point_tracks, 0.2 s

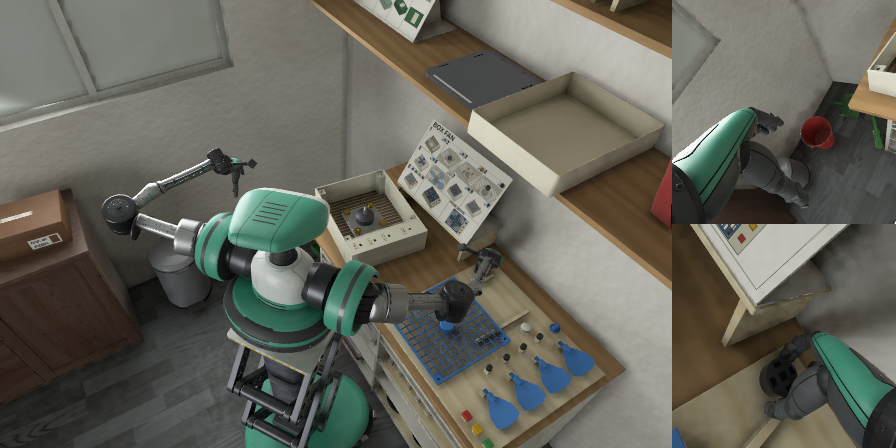R 560 171 1809, 0 66 75, 51 -64 57, 69, tips 15 5 125, 24 89 126, 6 89 125, -10 40 66, -21 39 60. L -354 -148 1716, 0 67 75, -2 75 -67, 96, tips 15 12 123, 21 -106 124, 4 -106 125, -13 -107 122, -28 -104 102. Base. Camera 2271, -1 -67 -74
0: (489.4, 248.2, 1.718)
1: (477.7, 275.9, 1.783)
2: (485.5, 259.6, 1.834)
3: (0.015, 0.005, 0.125)
4: (0.024, 0.089, 0.126)
5: (0.006, 0.089, 0.125)
6: (-0.010, 0.040, 0.066)
7: (-0.021, 0.039, 0.060)
10: (231.7, 156.7, 1.626)
11: (234.7, 193.5, 1.677)
12: (239.7, 171.4, 1.754)
13: (0.015, 0.012, 0.123)
14: (0.021, -0.106, 0.124)
15: (0.004, -0.106, 0.125)
16: (-0.013, -0.107, 0.122)
17: (-0.028, -0.104, 0.102)
base: (0.000, 0.000, 0.000)

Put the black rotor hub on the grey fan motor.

0: (489.5, 248.2, 1.718)
1: (478.0, 275.3, 1.785)
2: (485.3, 260.2, 1.832)
3: (0.015, 0.008, 0.125)
4: (0.024, 0.086, 0.126)
5: (0.006, 0.084, 0.125)
7: (-0.021, 0.040, 0.059)
10: (231.8, 156.7, 1.626)
11: (234.7, 193.5, 1.677)
12: (239.8, 171.4, 1.754)
